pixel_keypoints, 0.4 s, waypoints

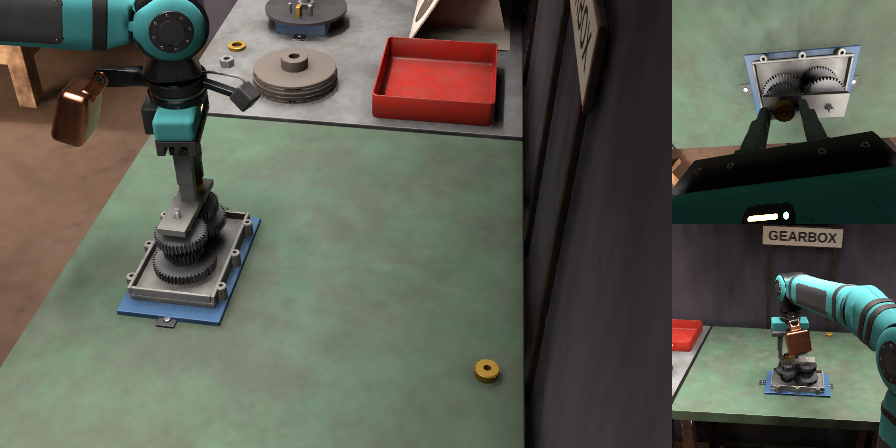R -184 -56 1059, 1 78 62, -2 62 -78, 41. Camera 1563, -1 -79 -62

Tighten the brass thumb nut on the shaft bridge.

R344310500358415498352453502
